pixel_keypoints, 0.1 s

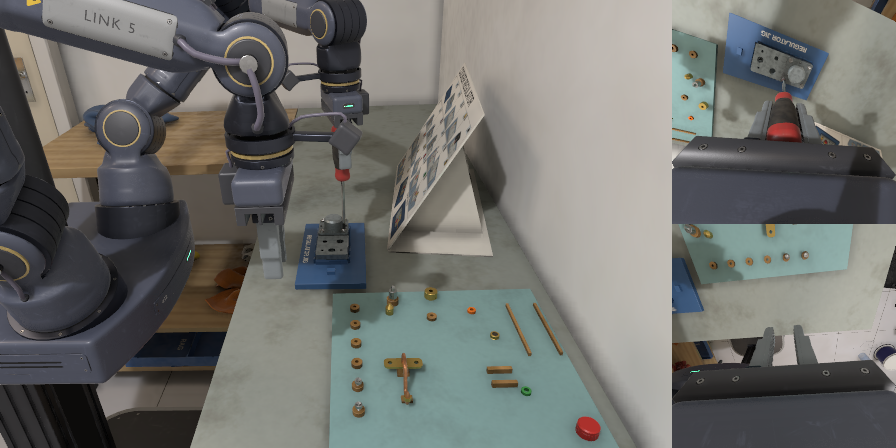R -69 40 574, 4 88 47, -1 47 -88, 24. L 12 -115 887, 4 88 48, -21 -46 86, 29. Base. Camera 1350, -4 -88 -47

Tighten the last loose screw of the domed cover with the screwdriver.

R427403500 L502298502507398487504405515 B500500500
